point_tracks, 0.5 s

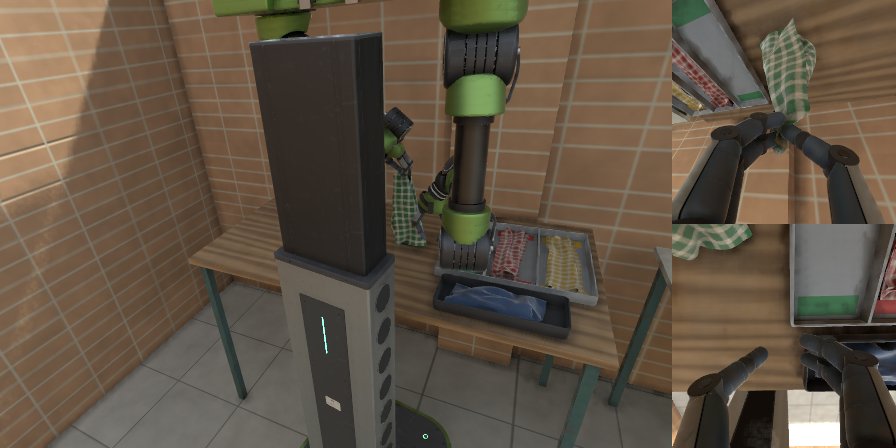R 304 38 1210, 8 88 47, 93 11 -36, 34, tips 0 -26 145, 12 25 146, -12 25 146. L 227 -183 1302, 45 56 70, -68 -30 67, 0, tips 0 5 142, 12 -7 145, -12 -6 145. Base. Camera 771, -8 -88 -47
0: (432.0, 200.9, 1.153)
1: (421.9, 234.0, 1.219)
2: (439.2, 236.1, 1.200)
3: (0.000, -0.026, 0.145)
4: (0.012, 0.025, 0.146)
5: (-0.012, 0.025, 0.146)
10: (389.0, 144.9, 1.219)
11: (398.9, 169.1, 1.309)
12: (403.5, 170.2, 1.295)
13: (0.000, 0.005, 0.142)
14: (0.012, -0.007, 0.145)
15: (-0.012, -0.006, 0.145)
base: (0.000, 0.000, 0.000)

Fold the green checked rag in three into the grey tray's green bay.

0: (424.4, 200.5, 1.176)
1: (414.8, 233.8, 1.238)
2: (431.9, 234.3, 1.227)
5: (-0.012, 0.024, 0.146)
10: (384.8, 152.1, 1.280)
11: (391.7, 177.5, 1.367)
12: (396.1, 178.6, 1.354)
13: (0.000, -0.011, 0.133)
14: (0.012, 0.008, 0.138)
15: (-0.012, 0.008, 0.137)
